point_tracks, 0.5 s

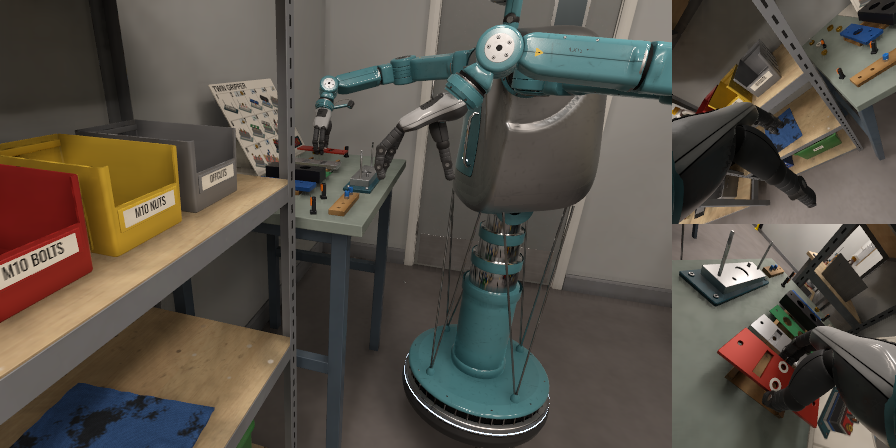R -47 -262 1470, -3 93 38, -29 35 -89, 51, tips 15 14 124, 24 79 125, 7 79 125. L 139 -90 733, -3 93 37, 100 6 -6, 96, tips 15 12 123, 21 -106 124, 4 -106 125. Base. Camera 1210, 3 -93 -37
0: (322.1, 112.7, 1.425)
1: (324.6, 146.0, 1.501)
2: (318.2, 149.9, 1.438)
3: (0.015, 0.014, 0.124)
4: (0.024, 0.079, 0.125)
5: (0.007, 0.079, 0.125)
10: (422.0, 99.6, 0.688)
11: (448.4, 172.7, 0.729)
12: (381.2, 169.5, 0.737)
13: (0.015, 0.012, 0.123)
14: (0.021, -0.106, 0.124)
15: (0.004, -0.106, 0.125)
base: (0.000, 0.000, 0.000)

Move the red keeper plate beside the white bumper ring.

0: (329.7, 101.8, 1.424)
1: (332.9, 136.3, 1.491)
2: (324.7, 138.6, 1.446)
3: (0.016, 0.030, 0.122)
4: (0.023, 0.072, 0.124)
5: (0.007, 0.071, 0.123)
10: (422.1, 99.5, 0.688)
11: (448.5, 172.6, 0.729)
12: (381.3, 169.4, 0.737)
